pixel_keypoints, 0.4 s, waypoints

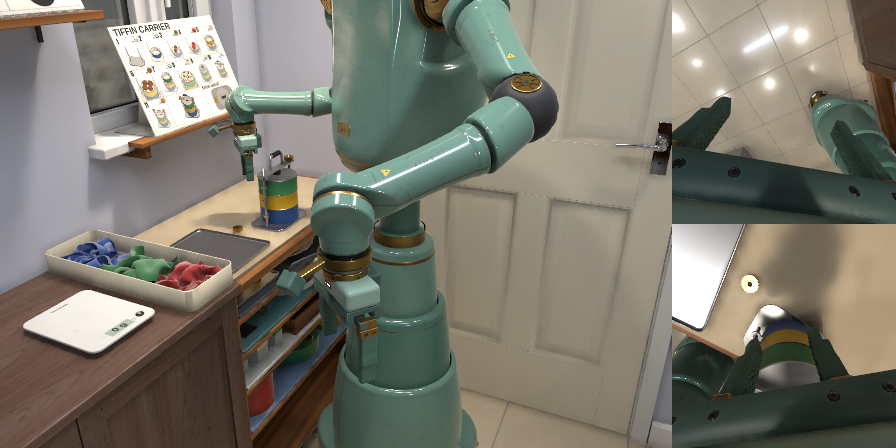R -256 -146 1718, 3 92 40, -33 -37 87, 50. L 15 171 812, 3 92 40, -41 -35 84, 110. Base. Camera 1489, -3 -92 -40

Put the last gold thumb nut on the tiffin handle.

R399386494411449500395443489 L508568501 B500500500
